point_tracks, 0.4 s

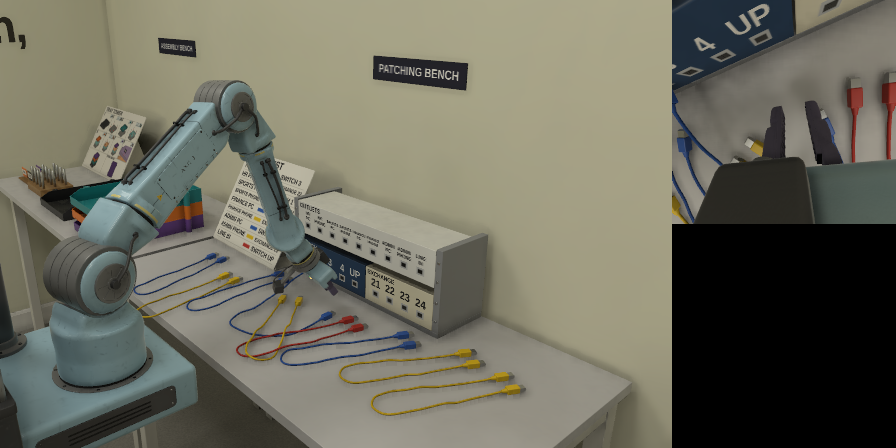R -22 150 1484, 49 68 55, 52 28 -81, 22. Base. Camera 1446, 0 -94 -33
0: (300.4, 252.8, 1.418)
1: (321.6, 281.8, 1.501)
2: (330.4, 288.1, 1.467)
base: (0.000, 0.000, 0.000)

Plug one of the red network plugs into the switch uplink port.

0: (310.5, 265.6, 1.360)
1: (333.3, 296.1, 1.439)
2: (341.6, 303.3, 1.404)
